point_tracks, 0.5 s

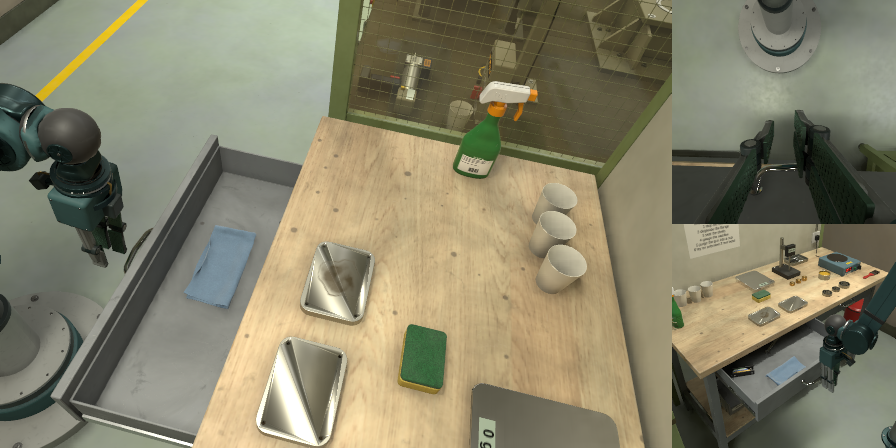R -466 52 950, -20 61 76, 22 -73 64, 30. Camera 870, 9 -62 -78
0: (92.4, 211.1, 0.858)
1: (97.0, 258.5, 0.934)
2: (110.3, 239.3, 0.966)

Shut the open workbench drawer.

0: (134.7, 223.5, 0.856)
1: (145.0, 272.3, 0.931)
2: (156.7, 252.5, 0.963)
